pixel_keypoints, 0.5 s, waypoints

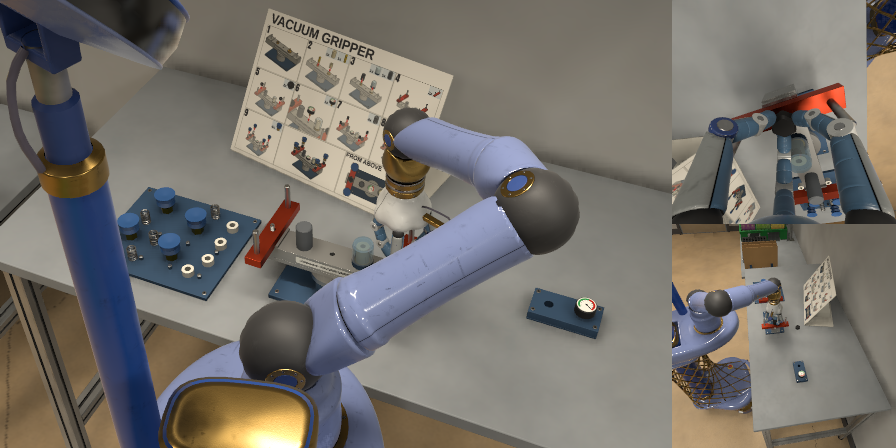R 103 52 1428, -1 73 69, -95 20 -22, 22, tips 0 -19 146, 16 10 146, -17 10 146. Base. Camera 1145, 1 -73 -68

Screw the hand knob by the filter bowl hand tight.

R567465501569552492556541508t500511495i487492493m512492494 B500500500
